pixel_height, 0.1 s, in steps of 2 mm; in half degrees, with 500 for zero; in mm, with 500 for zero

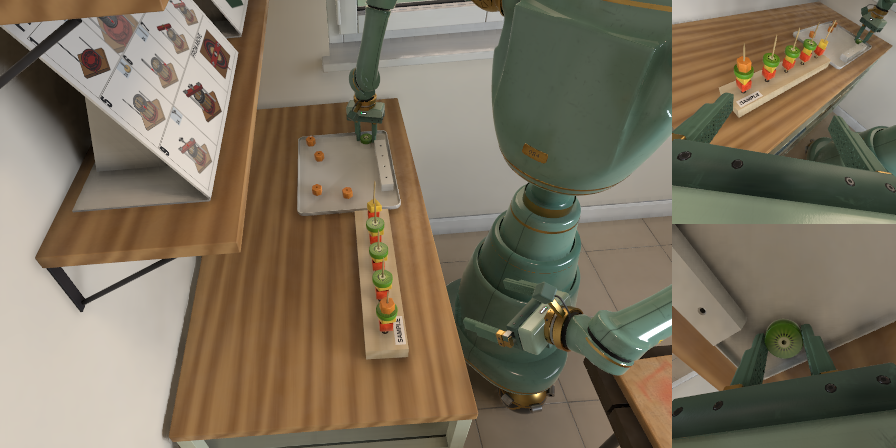R 37 942 1289, 1 100 0, -97 1 26, 39. L 232 747 502, -61 45 65, 73 0 68, 110. Camera 1719, -5 72 69, 100 6 0

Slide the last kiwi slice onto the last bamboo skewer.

R365135390500500500499
